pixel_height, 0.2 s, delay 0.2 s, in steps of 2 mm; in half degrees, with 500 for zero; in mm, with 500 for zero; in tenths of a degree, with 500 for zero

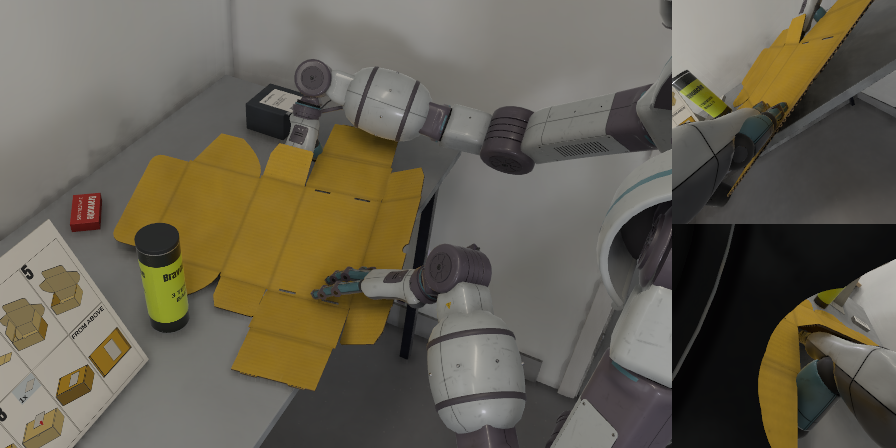R -34 1005 1297, 4 100 7, -42 8 -90, 119, tips 34 -38 141, 37 176 121, 6 190 126. L 128 1024 919, -5 100 2, 89 5 -45, 36, tips 74 -128 92, 39 -179 113, 4 -190 126. Base. Camera 1810, 3 65 76, 100 -4 0

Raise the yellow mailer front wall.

R299189402501500500500t499501500i501500499m500500500 L384318383501504502485t498500500i501502504m511505506 B500500500
